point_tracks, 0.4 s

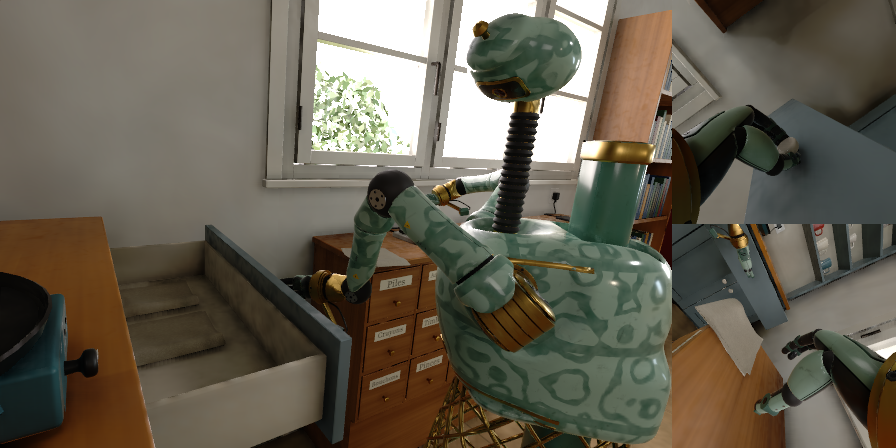R 217 -6 1166, -54 77 33, -79 -34 -51, 72, tips 13 -3 104, 18 82 105, 4 82 105. L -145 148 781, -97 22 -10, 15 22 -96, 16, tips 13 -26 104, 14 -55 105, 3 -53 105. Camera 1088, 7 -97 -22
0: (430.4, 189.5, 1.127)
1: (416.3, 226.1, 1.190)
2: (395.2, 215.9, 1.143)
3: (0.013, -0.003, 0.104)
4: (0.018, 0.082, 0.105)
5: (0.004, 0.082, 0.105)
10: (321.3, 281.6, 0.793)
11: (264.0, 299.1, 0.764)
12: (264.4, 292.0, 0.798)
13: (0.013, -0.026, 0.104)
14: (0.014, -0.055, 0.105)
15: (0.003, -0.053, 0.105)

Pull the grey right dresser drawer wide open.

0: (430.5, 189.5, 1.126)
1: (416.4, 226.1, 1.190)
2: (395.3, 215.8, 1.143)
10: (334.7, 279.1, 0.810)
11: (279.1, 294.6, 0.788)
12: (279.0, 290.6, 0.808)
13: (0.016, -0.056, 0.089)
14: (0.017, -0.032, 0.095)
15: (0.004, -0.041, 0.099)
